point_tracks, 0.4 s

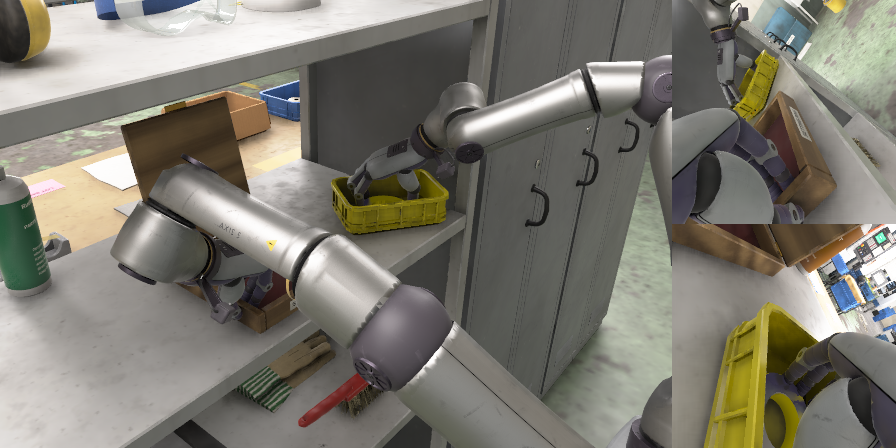R 96 -34 1186, 3 70 71, -99 -10 14, 77, tips 17 8 137, 27 100 138, 5 103 138, -16 96 134. L -133 118 892, -12 67 73, -65 50 -57, 7, tips 17 -40 137, 23 -63 138, 6 -64 138, -13 -65 133. Camera 1554, 0 -88 -47
0: (387.5, 156.3, 1.101)
1: (411.0, 207.8, 1.180)
2: (360.2, 202.9, 1.193)
3: (0.017, 0.008, 0.137)
4: (0.027, 0.100, 0.138)
5: (0.005, 0.103, 0.138)
6: (-0.016, 0.096, 0.134)
10: (243.2, 251.8, 0.804)
11: (235.0, 310.6, 0.884)
12: (248.8, 299.7, 0.900)
13: (0.017, -0.040, 0.137)
14: (0.023, -0.063, 0.138)
15: (0.006, -0.064, 0.138)
16: (-0.013, -0.065, 0.133)

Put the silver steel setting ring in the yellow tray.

0: (387.6, 156.9, 1.102)
1: (412.6, 208.5, 1.180)
2: (358.9, 203.3, 1.194)
3: (0.016, 0.005, 0.137)
4: (0.027, 0.104, 0.138)
5: (0.005, 0.106, 0.138)
6: (-0.016, 0.099, 0.134)
10: (242.9, 252.2, 0.804)
11: (236.6, 309.6, 0.886)
12: (246.8, 301.5, 0.898)
13: (0.019, -0.058, 0.130)
14: (0.022, -0.055, 0.135)
15: (0.005, -0.054, 0.133)
16: (-0.013, -0.063, 0.133)
